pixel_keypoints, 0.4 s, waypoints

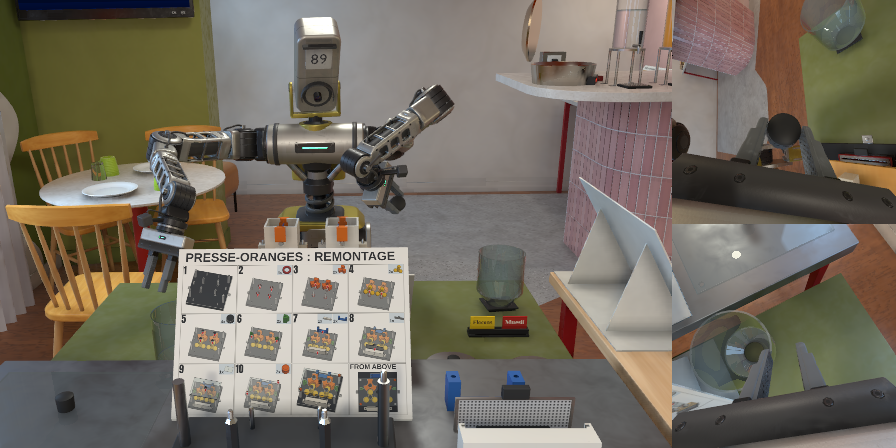R -408 138 1387, -24 96 -14, -94 -19 27, 31. L 159 -59 1628, 53 42 74, -27 91 -32, 41. Base. Camera 762, -2 -95 -31

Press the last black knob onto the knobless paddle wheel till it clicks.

R319530477326610472303611464 L542453499548486516547459513 B500500500
